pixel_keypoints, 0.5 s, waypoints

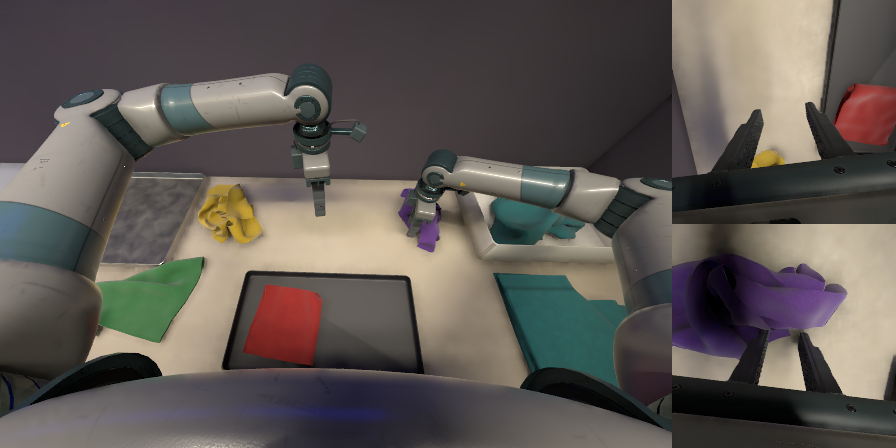R 247 11 786, 0 55 84, -23 81 -53, 41. L -43 -59 596, 0 56 83, 14 82 -56, 60. Base. Camera 676, 0 -56 -83

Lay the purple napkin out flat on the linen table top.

R584473512574494510572517511 L479408499 B500500500
